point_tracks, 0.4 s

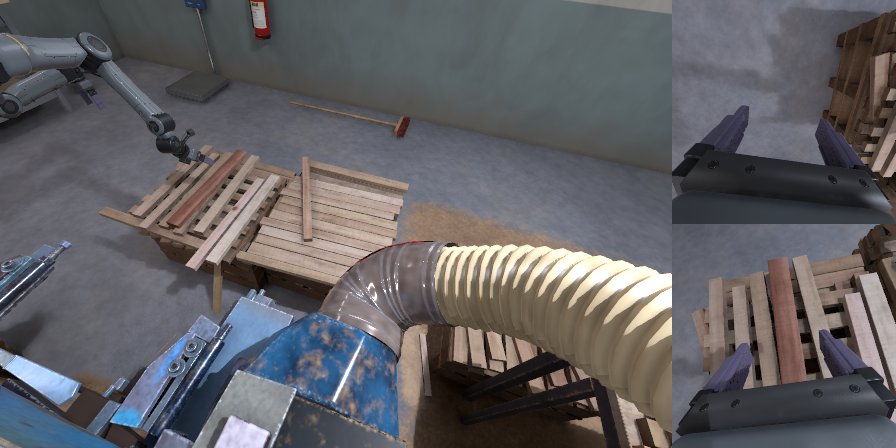R -640 -306 1329, 15 6 99, 95 27 -16, 94. L -1257 -626 1460, 0 63 78, 89 36 -29, 94. Base. Camera 1531, 5 -64 -77
0: (182.7, 150.5, 1.211)
1: (189.7, 155.8, 1.338)
2: (210.6, 161.3, 1.320)
10: (77.5, 79.4, 1.367)
11: (101.0, 105.6, 1.444)
12: (87.1, 100.5, 1.477)
base: (0.000, 0.000, 0.000)

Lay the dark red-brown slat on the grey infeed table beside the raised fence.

0: (190.0, 162.5, 1.271)
1: (196.3, 166.4, 1.399)
2: (216.2, 172.0, 1.380)
10: (77.5, 79.4, 1.367)
11: (101.0, 105.6, 1.444)
12: (87.0, 100.5, 1.477)
